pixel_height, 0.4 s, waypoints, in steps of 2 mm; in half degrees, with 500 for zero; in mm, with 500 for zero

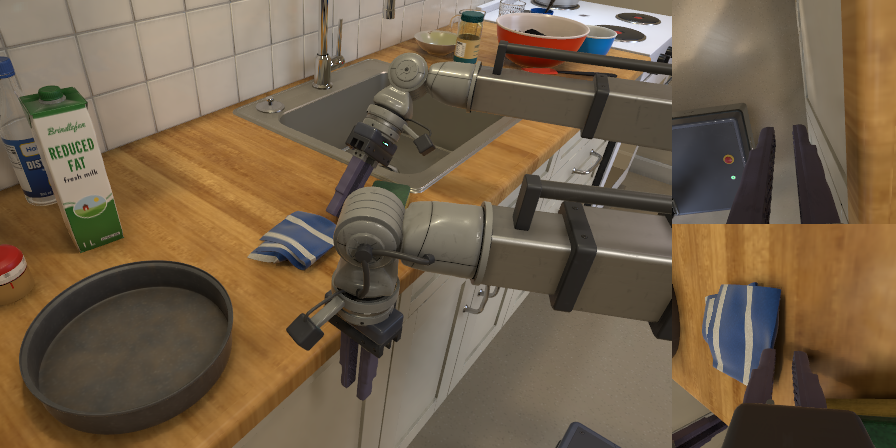R 16 463 669, -46 76 -46, 54 65 54, 14. L 39 520 379, 0 100 1, -73 -1 68, 14. Camera 1398, 2 59 81, 100 -3 0

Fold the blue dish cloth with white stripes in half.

R338168505500500500500 L358341476
